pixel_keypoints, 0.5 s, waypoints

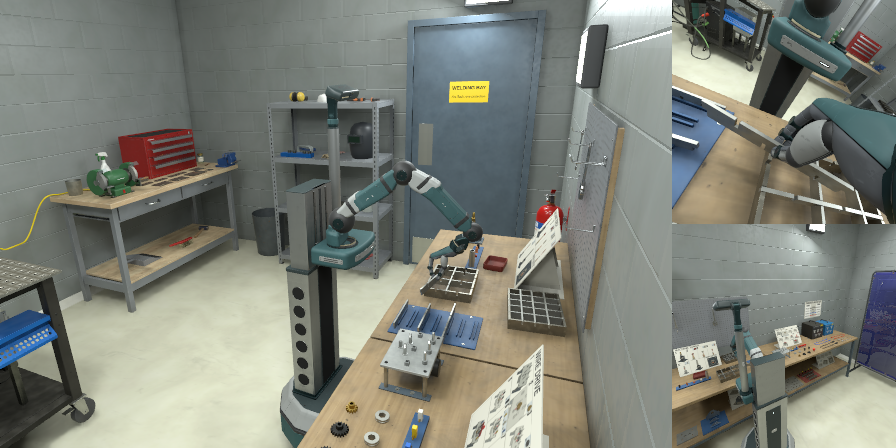R 410 216 1837, -14 98 12, -80 -18 57, 1, tips 15 39 124, 20 55 125, 4 55 125. Base. Camera 900, -3 -95 -32

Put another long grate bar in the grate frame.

R622525533619568533617567529t501514495i500489495m500494496 B500500500
